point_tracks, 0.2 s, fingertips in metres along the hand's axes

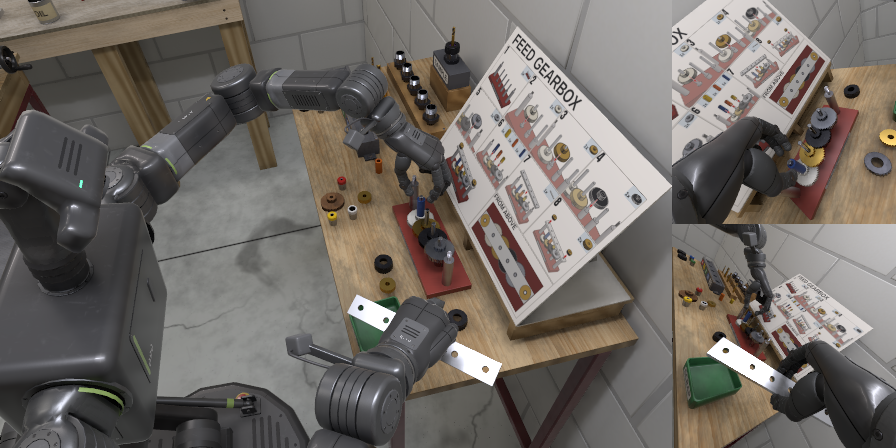R 119 159 709, 30 37 88, 47 -86 20, 26, tips 15 25 124, 24 66 126, 6 67 125, -10 43 56, -22 42 51. L 160 -60 945, 13 70 70, -92 -18 35, 27, tips 15 -26 124, 24 -68 125, 6 -68 125, -10 -40 66, -21 -39 59. Base. Camera 782, -10 -66 -74
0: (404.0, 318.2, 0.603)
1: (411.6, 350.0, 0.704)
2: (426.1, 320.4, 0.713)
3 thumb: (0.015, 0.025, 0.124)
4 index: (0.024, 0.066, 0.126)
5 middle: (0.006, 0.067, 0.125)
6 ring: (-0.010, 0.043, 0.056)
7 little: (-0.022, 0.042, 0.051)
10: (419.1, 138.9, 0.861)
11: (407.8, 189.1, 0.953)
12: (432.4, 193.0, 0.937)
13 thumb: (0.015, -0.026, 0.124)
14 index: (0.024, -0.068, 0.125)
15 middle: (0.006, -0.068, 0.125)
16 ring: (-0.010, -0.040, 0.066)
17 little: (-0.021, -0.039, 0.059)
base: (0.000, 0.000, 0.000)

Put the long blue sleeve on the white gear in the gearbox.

0: (403.8, 318.1, 0.603)
1: (413.8, 345.1, 0.705)
2: (423.6, 325.1, 0.711)
3 thumb: (0.018, 0.050, 0.116)
4 index: (0.022, 0.054, 0.122)
5 middle: (0.006, 0.056, 0.121)
7 little: (-0.021, 0.042, 0.051)
10: (416.5, 122.3, 0.848)
11: (405.4, 174.8, 0.940)
12: (430.0, 178.5, 0.923)
14 index: (0.024, -0.067, 0.125)
15 middle: (0.006, -0.067, 0.125)
